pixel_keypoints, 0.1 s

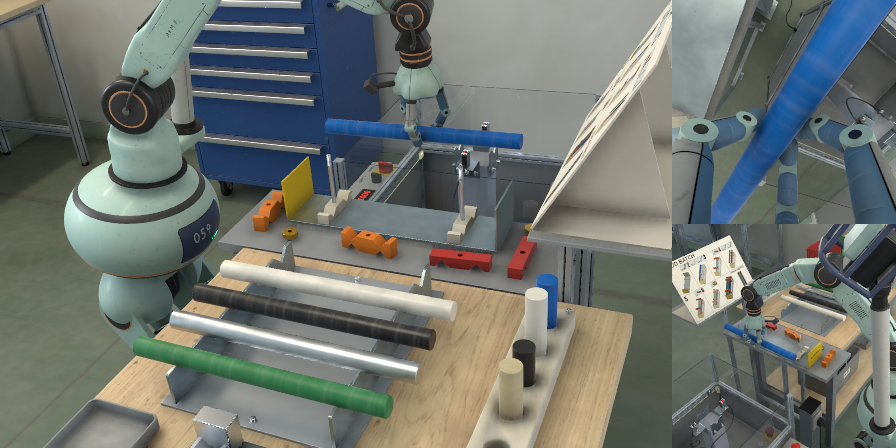R 169 -177 1590, 13 82 55, 42 -55 72, 21, tips 0 -26 147, 10 11 143, -10 11 142. Base. Camera 1687, -11 -86 -50

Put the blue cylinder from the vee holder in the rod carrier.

R569295472570387474575377468t500517493i494491495m506491495 B500500500
